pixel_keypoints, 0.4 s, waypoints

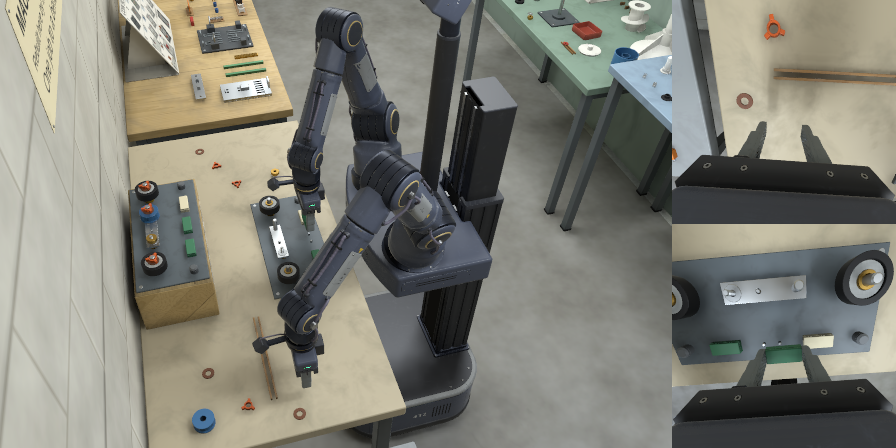R -77 -12 1753, -1 70 72, -27 -69 67, 49. L -71 327 1425, 0 70 72, -22 -70 68, 49. Camera 1304, 0 -70 -71

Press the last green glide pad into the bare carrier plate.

R471462500475520502470498498 L460724471459747473466789472
